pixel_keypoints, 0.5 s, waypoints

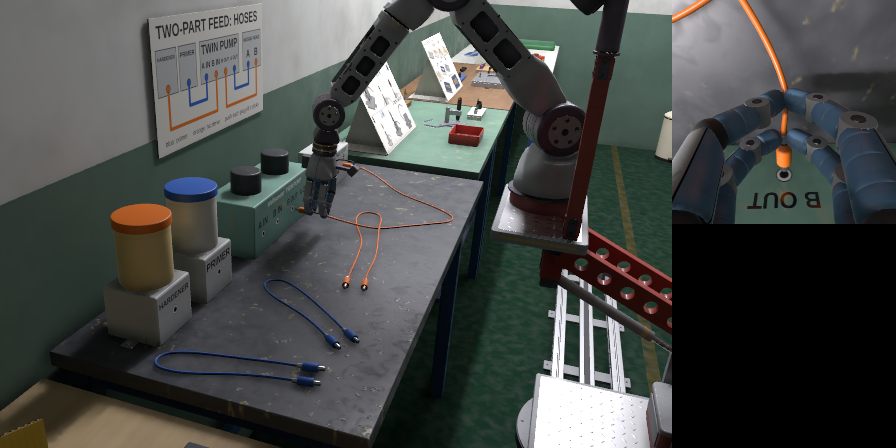R -44 -34 1589, -10 91 41, -32 36 -88, 0, tips 18 -6 147, 18 7 147, -18 9 147, -18 -10 147. Base. Camera 654, 4 -92 -39

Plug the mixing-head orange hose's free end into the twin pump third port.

R482409502480475502477479502t501512494i500481490m500482491r500518491 B500500500
